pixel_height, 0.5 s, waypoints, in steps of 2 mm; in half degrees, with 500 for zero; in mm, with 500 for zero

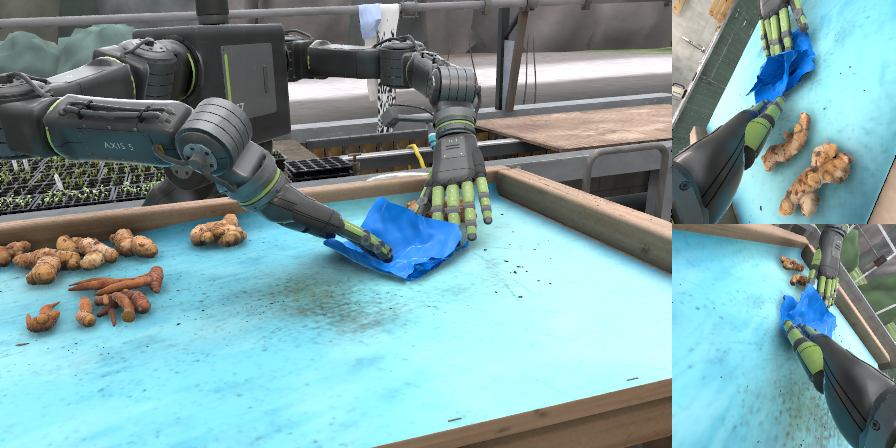R -46 294 673, 3 100 -7, 86 1 52, 31, tips 56 104 74, 26 144 96, 4 157 98, -18 144 99, -40 123 85. L 167 289 849, 16 99 0, 26 -4 97, 30, tips 56 -104 75, 27 -143 97, 4 -154 101, -18 -145 98, -40 -123 85. Camera 1181, -1 31 95, 100 5 0

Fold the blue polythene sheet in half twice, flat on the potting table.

R308286441499500503497t500500500i501498502m501497504r500502497l500500500 L450231445500500500499t499500500i500500500m500500501r500500500l500501501
